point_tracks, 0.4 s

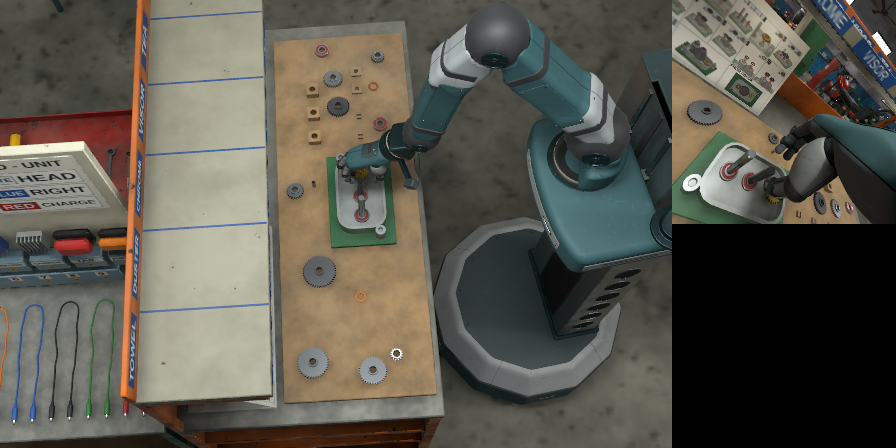R 61 -102 1827, 4 37 93, -99 -13 9, 36, tips 16 21 124, 24 72 126, 7 73 125. Camera 1827, -4 -37 -93
0: (362.4, 151.3, 1.715)
1: (375.9, 177.6, 1.824)
2: (350.2, 174.4, 1.829)
3: (0.016, 0.021, 0.124)
4: (0.024, 0.072, 0.126)
5: (0.007, 0.073, 0.125)

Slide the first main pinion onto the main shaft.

0: (372.8, 200.7, 1.686)
1: (386.1, 221.8, 1.797)
2: (360.2, 224.5, 1.798)
3: (0.015, 0.022, 0.124)
4: (0.024, 0.072, 0.125)
5: (0.007, 0.072, 0.125)
